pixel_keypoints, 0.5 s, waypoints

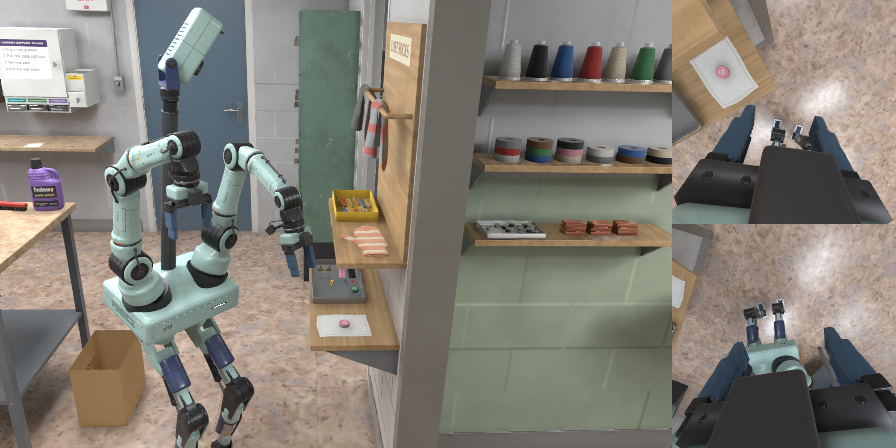R -382 13 1404, -2 93 36, -67 25 -70, 94. L -101 137 1653, 19 95 23, -59 30 -75, 68. Camera 1712, 3 -93 -36

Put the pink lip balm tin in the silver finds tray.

R351440500 L471561566478618557492601557
